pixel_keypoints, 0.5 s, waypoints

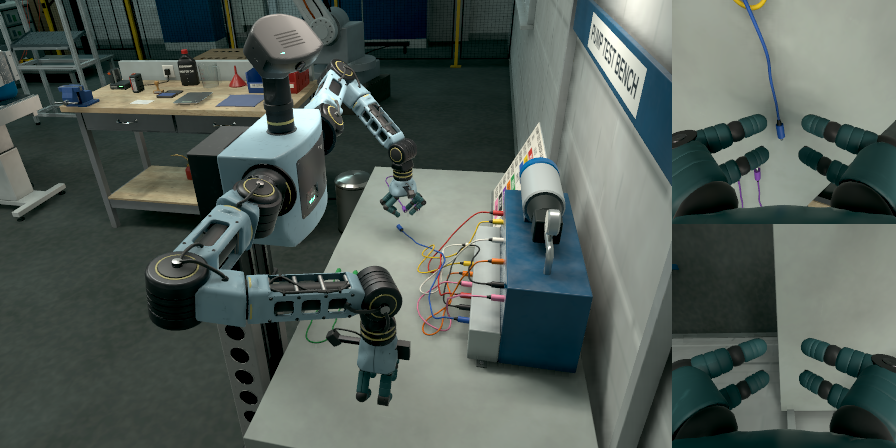R 80 301 937, 7 86 50, 27 -50 83, 29, tips 19 -22 109, 19 23 109, -19 23 109, -19 -23 109. L 217 -28 1684, 7 87 49, -98 15 -13, 29, tips 19 23 109, 19 -23 109, -19 -22 109, -19 22 109. Base. Camera 917, -6 -86 -50

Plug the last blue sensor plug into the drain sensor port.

R542672499540764498545730503t500500499i500500500m500500500r500501500 L564445527559495526570492527t500500500i500499500m500500500r500501500 B500500500
